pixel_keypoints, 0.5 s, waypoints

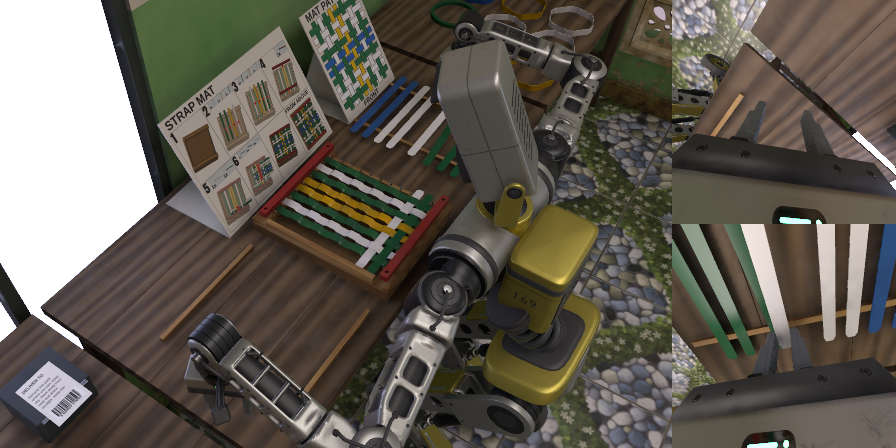R 315 -331 1803, 0 65 76, -83 -42 36, 18. L -180 307 1187, 0 65 76, -99 -8 7, 50. Base. Camera 1206, 0 -65 -76

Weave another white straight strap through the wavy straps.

R634281466632342468621335467 L386714500 B500500500
